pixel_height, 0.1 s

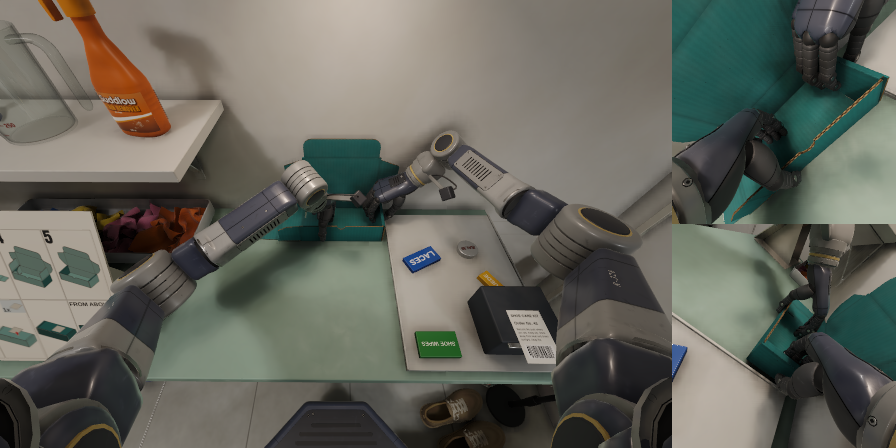R 124 532 488, -10 100 0, -99 -10 -7, 12, tips 15 42 123, 21 69 125, 4 70 125, -12 70 121, -27 68 109. L -27 540 462, -2 99 -12, -18 -12 -98, 60, tips 15 -9 124, 21 -84 126, 4 -84 125, -12 -84 122, -27 -87 109. Base. Head 0 49. Camera 562, 0 75 66, 100 0 0

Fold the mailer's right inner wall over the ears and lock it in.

R380216032500500502488t504531483i499483495m500493497r500496499l500499500 L325227016498500500485t501488499i500500500m500502501r500500500l500500500 B500500500
